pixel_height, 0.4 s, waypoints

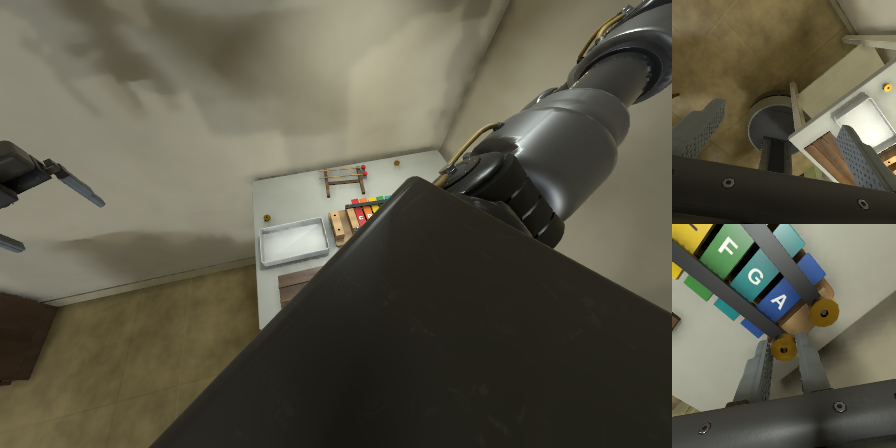R 482 606 507, 0 100 0, 31 0 95, 24. L -473 316 209, 0 100 0, 66 0 75, 110. Base. Head -49 57. Camera 689, 0 84 54, 100 0 0

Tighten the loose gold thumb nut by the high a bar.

R473194084500605500494 L056219374 B500500500 E501500
